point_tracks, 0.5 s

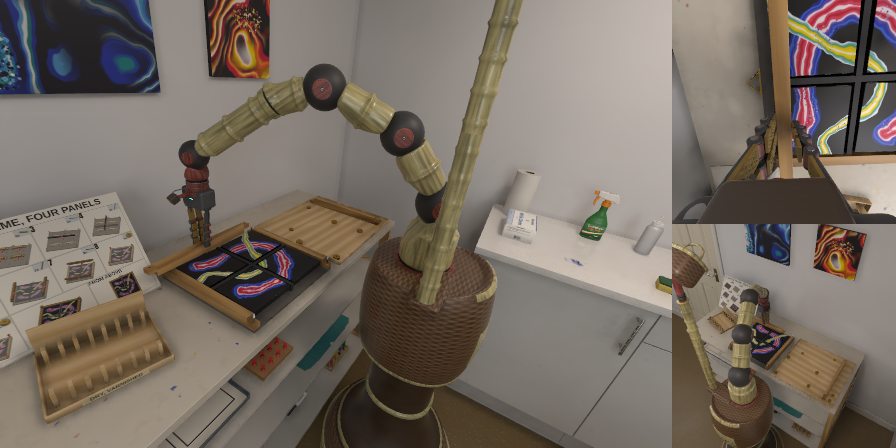R -429 50 1029, -10 89 45, 85 31 -42, 23. Base. Camera 1515, 10 -89 -45
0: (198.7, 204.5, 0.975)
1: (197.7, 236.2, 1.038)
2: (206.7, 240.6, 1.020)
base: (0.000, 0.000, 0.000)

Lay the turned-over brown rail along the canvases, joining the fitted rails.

0: (207.5, 197.7, 1.030)
1: (207.2, 228.7, 1.091)
2: (213.6, 231.7, 1.078)
